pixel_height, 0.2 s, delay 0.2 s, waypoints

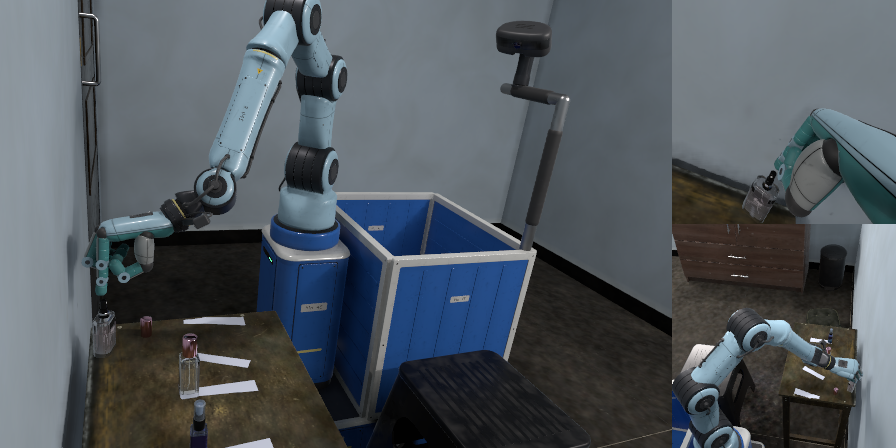R -359 462 830, -27 90 -33, -89 -37 -26, 0, tips 25 52 95, 21 56 148, 7 52 88, -12 48 79, -26 46 71. Camera 590, 4 34 94, 99 -12 0

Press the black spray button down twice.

R101288122501500499500t500501501i500501500m500500501r500500501l500500501
